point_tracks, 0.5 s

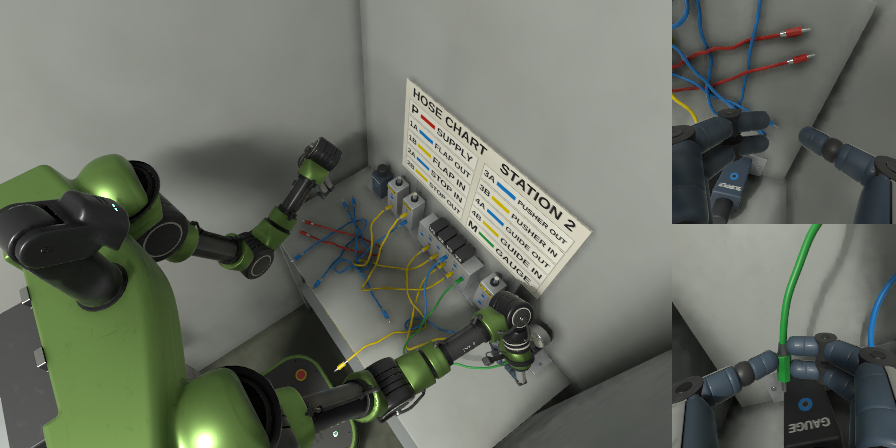R 448 372 1134, 10 52 85, -35 -78 52, 7, tips 0 -13 128, 12 11 130, -12 11 130. L -61 -111 1383, 10 52 85, -74 -53 41, 24, tips 0 21 130, 12 -20 131, -12 -20 131. Base. Camera 1277, -10 -52 -85
0: (515.3, 350.7, 1.032)
1: (506.2, 367.6, 1.127)
2: (500.7, 358.2, 1.141)
3: (0.000, -0.013, 0.128)
4: (0.012, 0.011, 0.130)
5: (-0.012, 0.011, 0.130)
10: (310.9, 165.4, 1.282)
11: (311.5, 185.6, 1.392)
12: (321.2, 192.3, 1.374)
13: (0.000, 0.021, 0.130)
14: (0.012, -0.020, 0.131)
15: (-0.012, -0.020, 0.131)
base: (0.000, 0.000, 0.000)

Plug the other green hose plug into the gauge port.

0: (519.5, 346.5, 1.047)
1: (510.9, 361.7, 1.144)
2: (505.4, 355.5, 1.154)
3: (0.000, -0.008, 0.125)
4: (0.012, 0.007, 0.128)
5: (-0.012, 0.007, 0.128)
10: (310.9, 165.4, 1.282)
11: (311.5, 185.6, 1.393)
12: (321.2, 192.3, 1.374)
13: (0.000, 0.021, 0.129)
14: (0.012, -0.019, 0.131)
